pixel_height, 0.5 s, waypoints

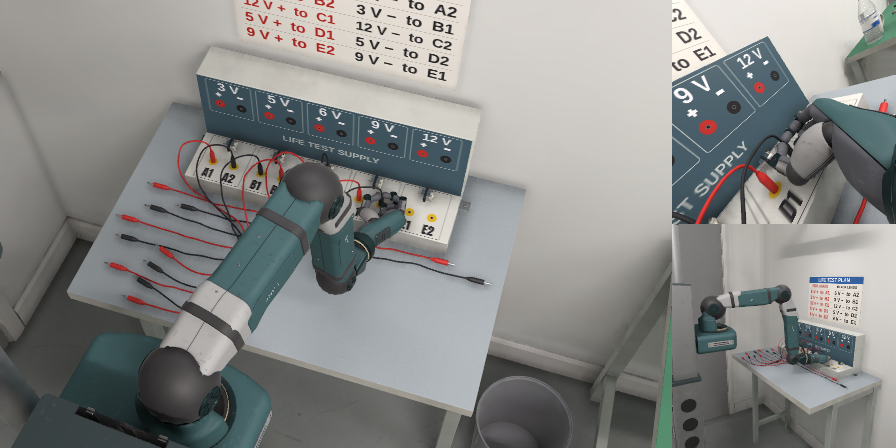R 99 1446 1039, -8 22 97, 100 -1 9, 0, tips 19 37 105, 19 53 107, 6 44 68. Base. Camera 1517, 0 83 55, 100 0 0

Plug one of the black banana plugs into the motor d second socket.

R381192073499500501514t497489503i498514501m500500505 B500500500
